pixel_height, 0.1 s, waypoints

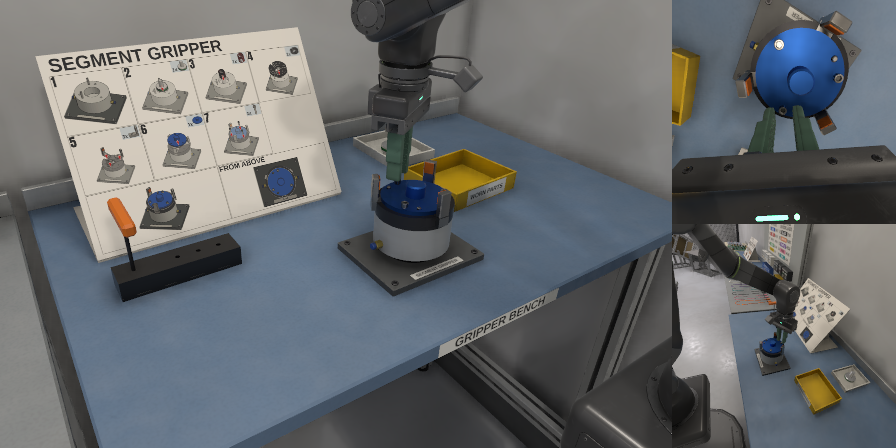R 93 332 720, 0 100 0, -43 0 -90, 19. Base. Camera 459, 1 51 86, 100 -1 0

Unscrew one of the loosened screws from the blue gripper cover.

R397169123500500500500 B500500500
